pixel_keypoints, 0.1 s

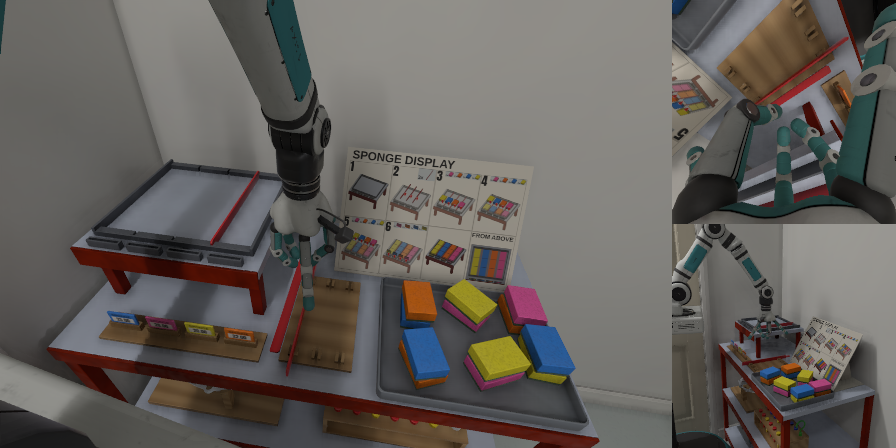R -63 64 610, -5 78 62, -99 -13 8, 18, tips 0 -17 147, 113 -37 129, 10 14 147, -10 14 147, -113 -37 129. Base. Camera 596, 5 -78 -62

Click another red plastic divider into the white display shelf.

R464501536474575532457572531t500501499i500500500m500500500r501499500l500500500 B500500500
